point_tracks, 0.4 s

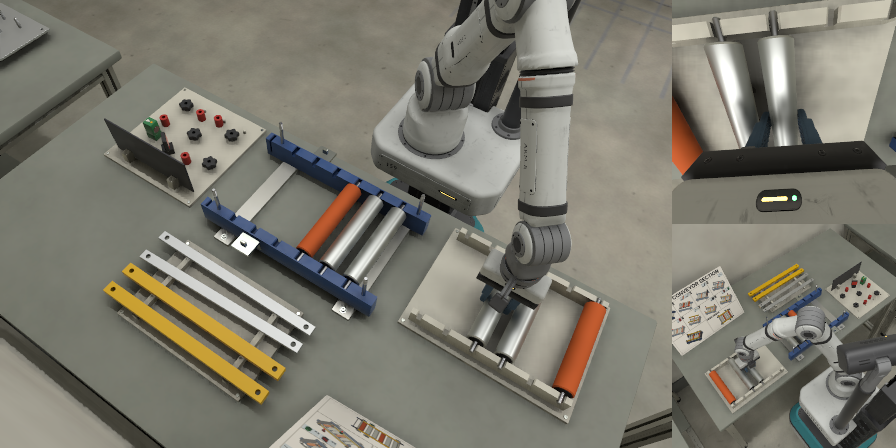R 309 148 943, -3 54 84, -84 -47 28, 37. Base. Camera 1722, 2 -54 -84
0: (517.1, 271.4, 0.842)
1: (509.9, 308.0, 0.935)
2: (482.2, 292.6, 0.951)
base: (0.000, 0.000, 0.000)

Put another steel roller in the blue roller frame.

0: (521.7, 257.9, 0.809)
1: (511.3, 295.8, 0.903)
2: (487.5, 282.7, 0.917)
